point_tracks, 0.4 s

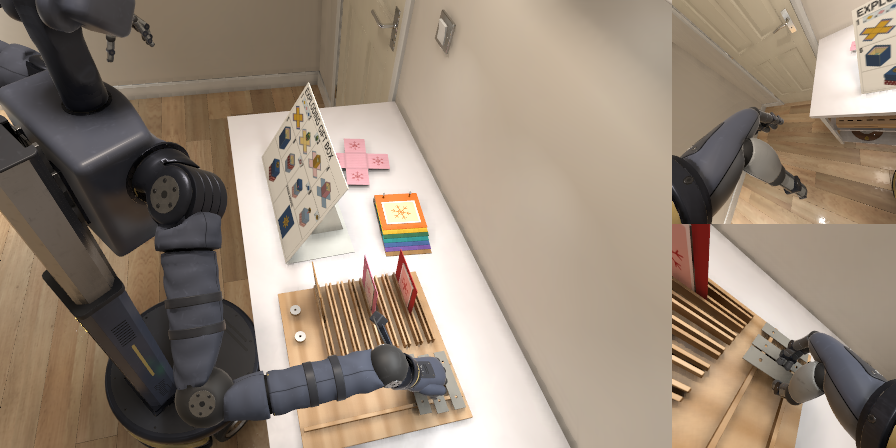R 177 344 967, -6 62 78, 97 -15 19, 22, tips 15 28 124, 24 66 125, 7 65 125, -10 42 56, -21 40 51. L -542 -460 1176, -6 63 78, -66 56 -50, 96, tips 15 12 123, 21 -106 124, 4 -106 125, -13 -107 122, -28 -104 102. Base. Camera 1002, 6 -63 -78
0: (428.7, 360.4, 0.874)
1: (407.4, 383.8, 0.963)
2: (425.5, 379.5, 0.971)
3: (0.015, 0.028, 0.124)
4: (0.024, 0.066, 0.125)
5: (0.007, 0.065, 0.125)
6: (-0.010, 0.042, 0.056)
7: (-0.021, 0.040, 0.051)
10: (114.9, 2.5, 1.082)
11: (109.4, 56.6, 1.147)
12: (148.8, 40.7, 1.205)
13: (0.015, 0.012, 0.123)
14: (0.021, -0.106, 0.124)
15: (0.004, -0.106, 0.125)
16: (-0.013, -0.107, 0.122)
17: (-0.028, -0.104, 0.102)
base: (0.000, 0.000, 0.000)

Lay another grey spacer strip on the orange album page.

0: (434.4, 357.8, 0.868)
1: (415.7, 380.9, 0.959)
2: (427.4, 378.0, 0.965)
3: (0.016, 0.037, 0.122)
4: (0.023, 0.062, 0.124)
5: (0.006, 0.061, 0.124)
6: (-0.011, 0.043, 0.055)
7: (-0.021, 0.041, 0.051)
10: (114.9, 2.5, 1.082)
11: (109.3, 56.6, 1.147)
12: (148.7, 40.8, 1.205)
